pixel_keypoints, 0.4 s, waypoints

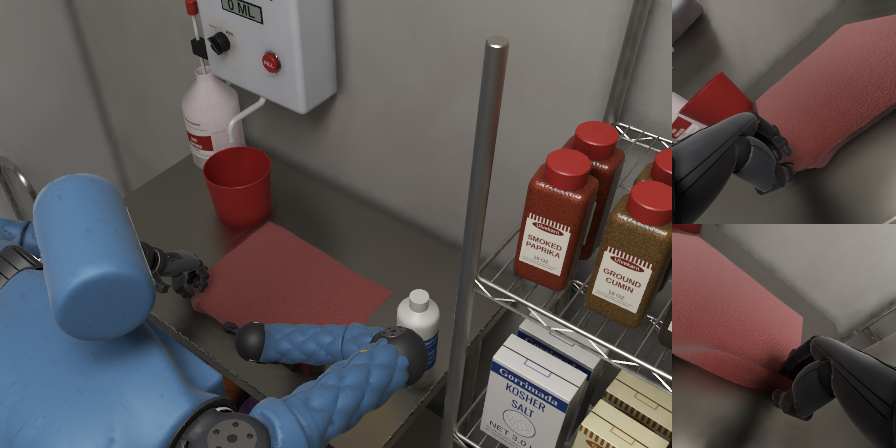R -73 289 1463, 6 72 70, 71 -52 47, 16, tips 18 34 122, 25 65 124, 6 68 124, -14 63 121. L -331 154 1624, 6 72 69, -66 55 -52, 14, tips 18 -36 122, 25 -65 124, 6 -68 124, -14 -64 121. Camera 2116, -4 -73 -68

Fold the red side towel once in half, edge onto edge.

R459655502461713504468704499t503524490i499484495m500490497r500497500 L345547502353605504359596500t503476490i499515495m500509497r500502500
